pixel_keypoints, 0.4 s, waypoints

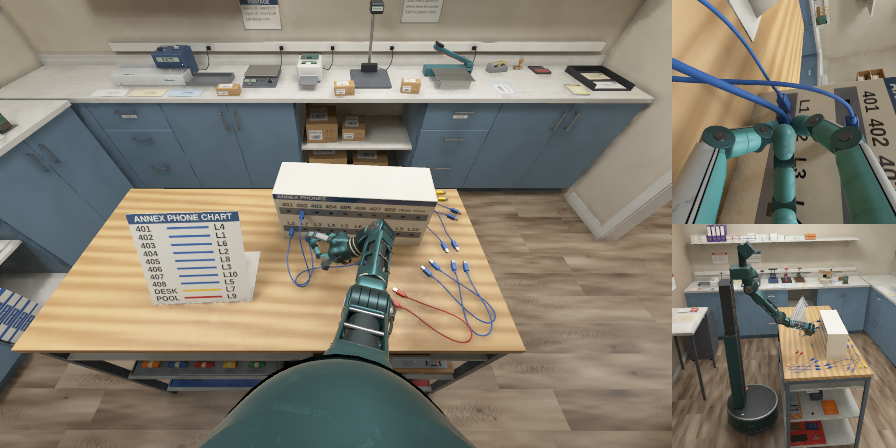R -78 48 859, -82 -21 53, 18 -98 -11, 9, tips 0 -10 150, 14 8 155, 10 -6 134. Base. Head 0 50. Camera 781, 0 -64 -77

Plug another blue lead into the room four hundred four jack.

R505552517477527506478519504t500516490i480488488m500500500 B500500500 E502500
